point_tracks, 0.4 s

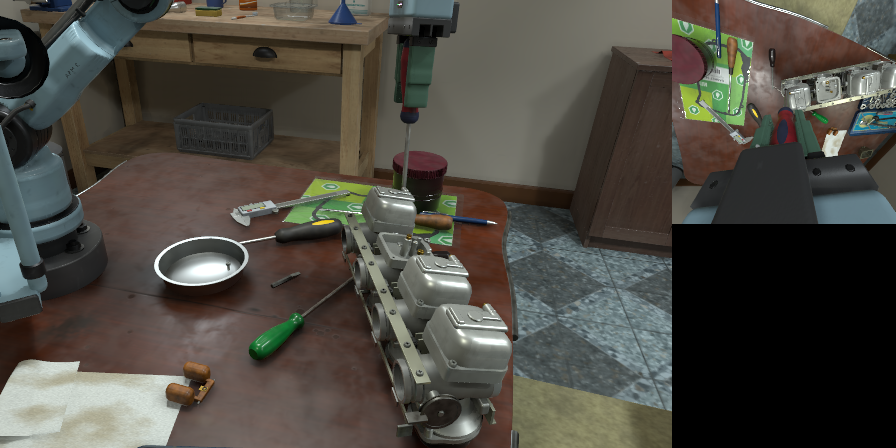R 97 -167 661, -5 93 36, 20 36 -91, 32. Camera 424, 3 -88 -48
0: (419.8, -6.3, 0.618)
1: (403.2, 92.1, 0.684)
2: (416.4, 97.3, 0.638)

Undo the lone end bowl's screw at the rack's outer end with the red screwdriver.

0: (418.3, -6.9, 0.618)
1: (420.5, 93.0, 0.676)
2: (401.2, 95.3, 0.647)
